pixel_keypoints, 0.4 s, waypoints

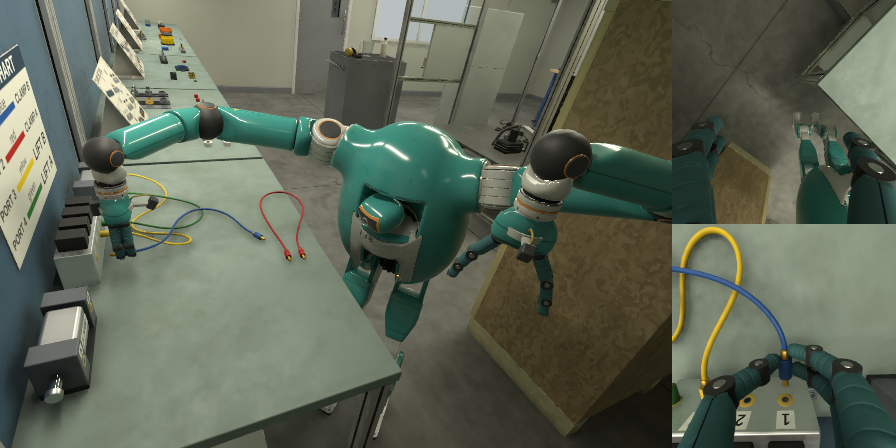R -488 59 857, -11 83 54, 43 53 -73, 8, tips 0 -12 145, 12 12 146, -12 14 146. L 274 105 622, -12 84 53, -89 -33 31, 126, tips 0 75 145, 12 -74 147, -12 -74 147. Base. Camera 629, 12 -84 -53

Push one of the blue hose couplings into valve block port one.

R275475498285537495285544501t500522489i500484492m500482493 L688503500
